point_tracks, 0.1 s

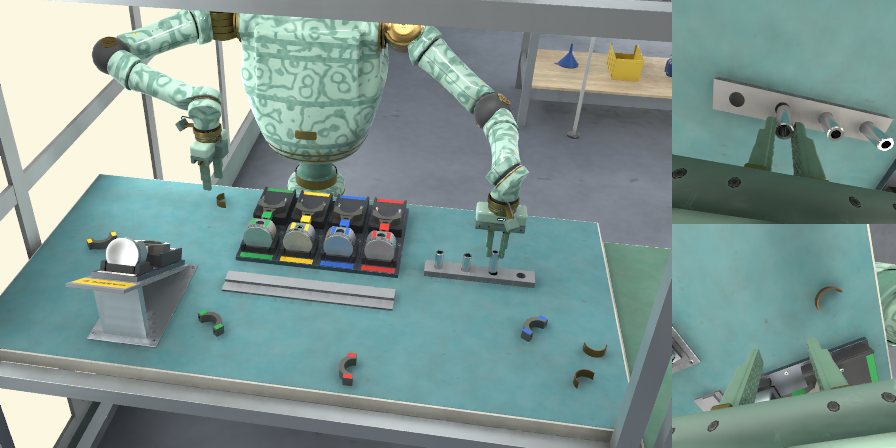R -313 -113 1958, 0 82 57, 34 -54 77, 50. L 373 64 1802, -1 82 57, -99 -10 13, 19. Base. Camera 1152, 1 -82 -57
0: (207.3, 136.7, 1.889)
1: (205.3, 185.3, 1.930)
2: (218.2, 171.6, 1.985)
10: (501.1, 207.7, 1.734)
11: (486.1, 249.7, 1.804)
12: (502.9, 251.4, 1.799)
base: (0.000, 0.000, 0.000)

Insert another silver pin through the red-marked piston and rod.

0: (207.2, 136.6, 1.889)
1: (205.3, 185.3, 1.931)
2: (218.1, 171.6, 1.985)
10: (494.6, 191.7, 1.715)
11: (483.6, 235.1, 1.785)
12: (492.5, 236.0, 1.782)
